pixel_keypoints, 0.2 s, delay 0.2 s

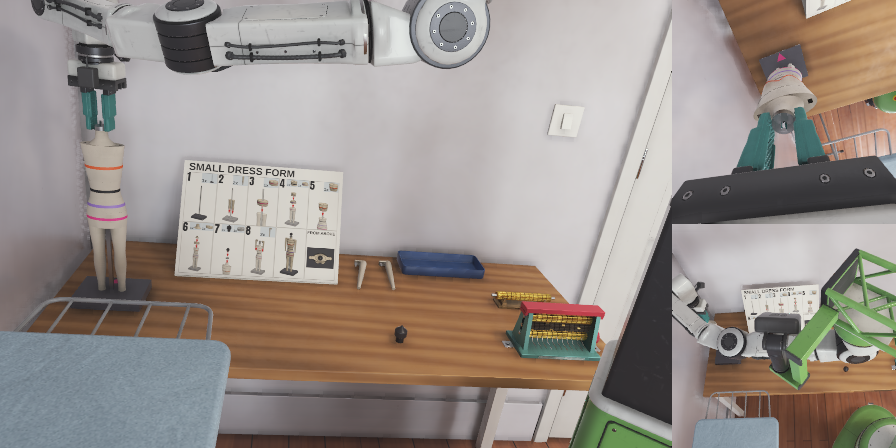R -477 -204 1071, -10 92 39, 99 13 -3, 26. Base. Camera 683, 10 -92 -38

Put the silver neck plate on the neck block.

R261259500251347500280353500 B500500500
